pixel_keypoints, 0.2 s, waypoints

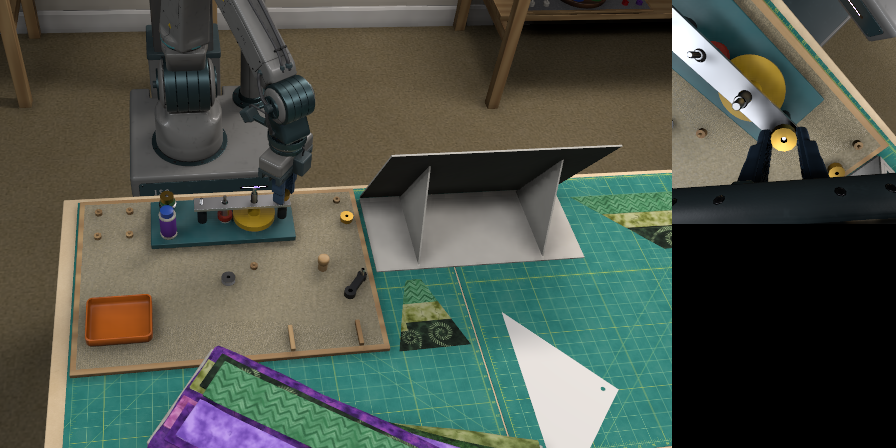R -98 -60 1562, -9 66 74, 50 -61 61, 25. Base. Camera 1223, 9 -66 -74

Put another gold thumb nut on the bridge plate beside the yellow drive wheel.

R449382500439466497455439503 B500500500
